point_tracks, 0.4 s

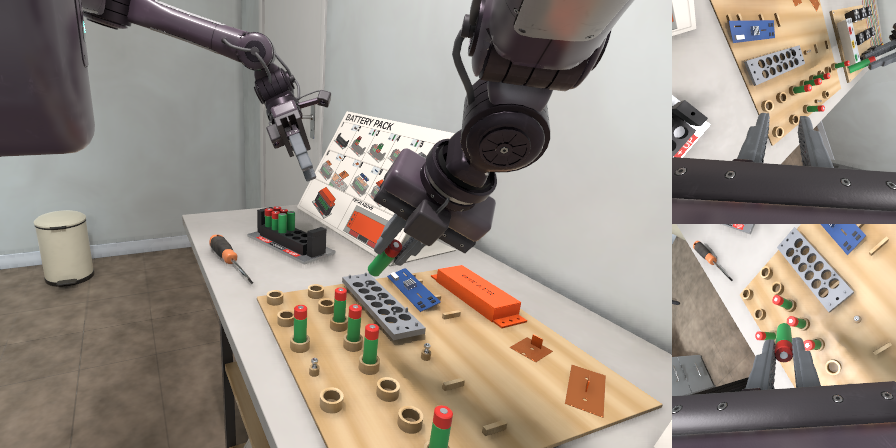R 68 29 533, -35 55 76, 87 50 4, 17. L -53 -103 836, 35 85 -39, -12 -38 -92, 30. Base. Camera 389, 5 -94 -34
0: (446.6, 185.2, 0.442)
1: (379.0, 239.6, 0.532)
2: (405.7, 255.0, 0.534)
10: (286.8, 119.3, 0.884)
11: (304.2, 161.2, 0.814)
12: (308.8, 174.3, 0.859)
base: (0.000, 0.000, 0.000)

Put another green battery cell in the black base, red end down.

0: (435.9, 206.4, 0.488)
1: (369.0, 207.9, 0.589)
2: (379.1, 217.2, 0.597)
10: (288.7, 128.1, 0.847)
11: (312.3, 142.4, 0.745)
12: (321.8, 165.0, 0.779)
